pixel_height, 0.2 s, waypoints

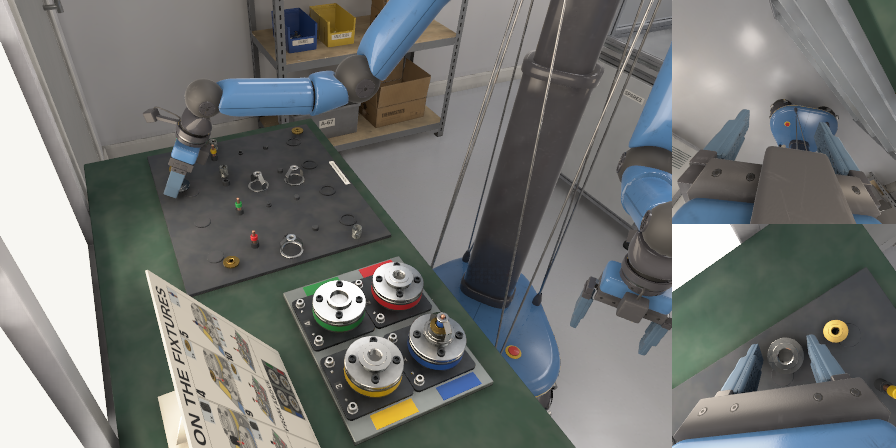R -342 671 891, -43 90 -1, -3 0 100, 63. L 462 658 492, 0 100 0, -87 0 49, 94. Base. Camera 704, 2 66 75, 100 -2 0

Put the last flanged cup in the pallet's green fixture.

R174180033500500500460 L609330046
